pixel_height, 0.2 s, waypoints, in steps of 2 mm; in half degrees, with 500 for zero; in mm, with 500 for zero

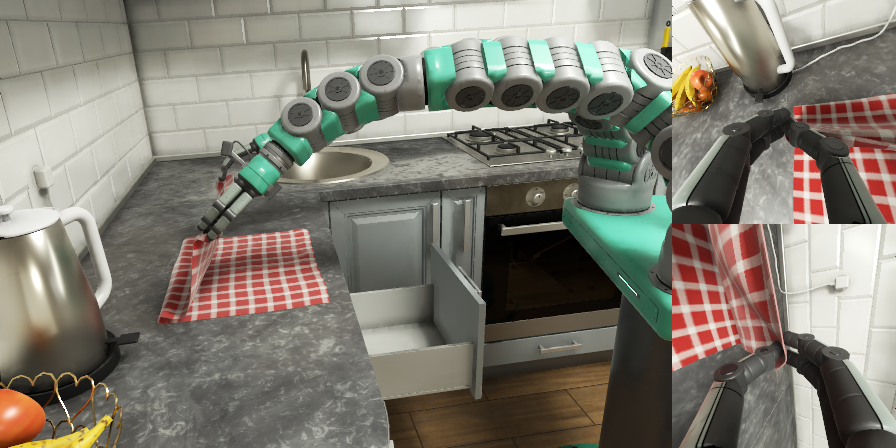R -267 315 1154, -88 40 -25, -41 -91 -2, 0, tips 0 -8 146, 12 6 148, -12 4 147. L -231 313 833, -71 61 -35, -15 35 92, 0, tips 0 4 146, 12 -1 147, -12 -6 149. Camera 1324, -2 36 93, 100 6 0

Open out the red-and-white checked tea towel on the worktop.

R241182497503500492500t500514493i500488495m500490496 L230235496504497494500t500487494i500509496m500513494
